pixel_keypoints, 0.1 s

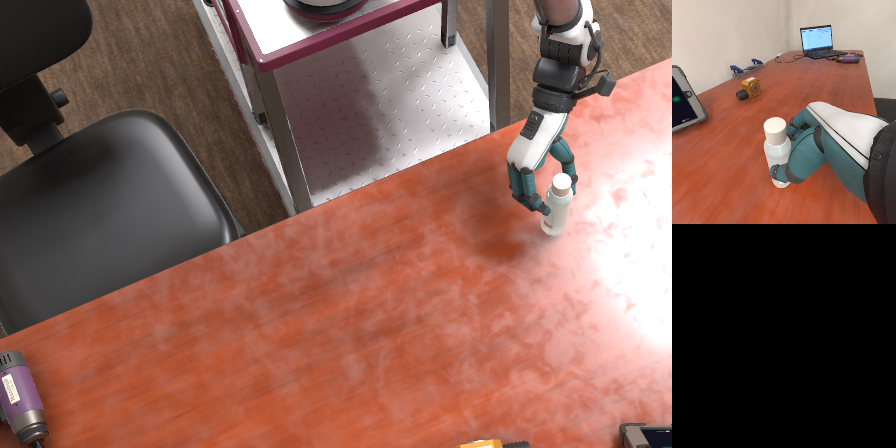R 326 -39 1627, 40 77 50, -83 53 -16, 32, tips 16 21 125, 21 69 125, 4 67 126, -12 62 122. Camera 2326, -7 -39 -92

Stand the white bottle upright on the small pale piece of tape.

R691363500730445501701474500t500497500i501503500m500503500r500504500
